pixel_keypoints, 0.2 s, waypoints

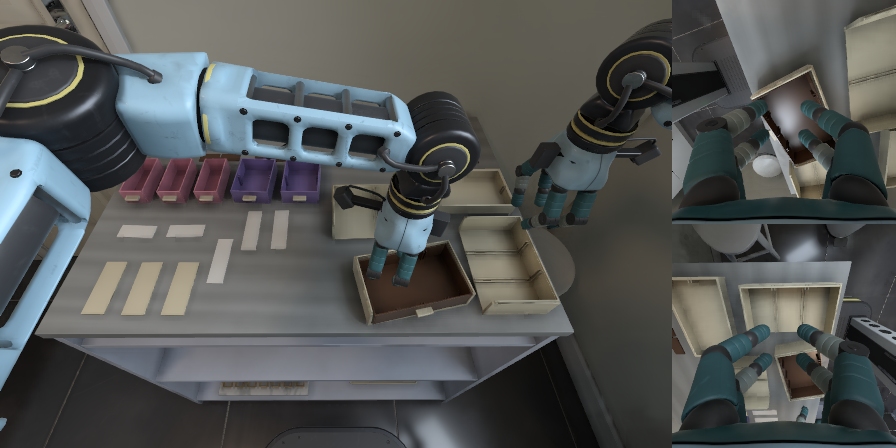R 303 -21 485, 0 60 80, 0 80 -60, 27, tips 18 -22 131, 19 22 131, -19 22 131, -19 -22 131. L 78 55 477, -8 61 79, 27 -75 61, 34, tips 19 25 131, 19 -25 131, -19 -25 131, -19 25 131. Base. Head 0 53. Camera 534, 0 -60 -80

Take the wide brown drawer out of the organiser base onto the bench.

R746385500691463497702495503t500500500i500501500m500500500r500500500 L592497475569552479572595482t500500500i500500500m500500500r500500500 B500500500
